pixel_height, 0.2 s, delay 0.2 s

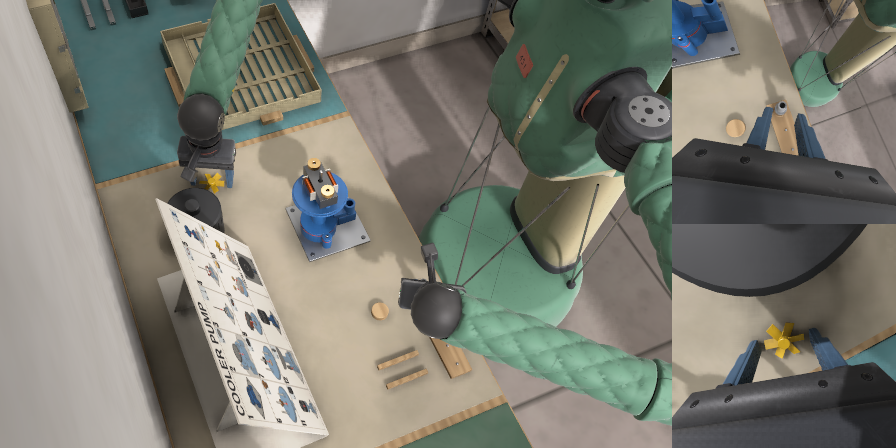R -208 1292 916, 0 100 1, -100 0 5, 68. L 228 1211 627, 8 79 61, 99 0 -12, 32. Base. Camera 1306, 4 85 53, 100 -5 0

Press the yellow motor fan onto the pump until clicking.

R211179014500500500474 L426286095 B500500500
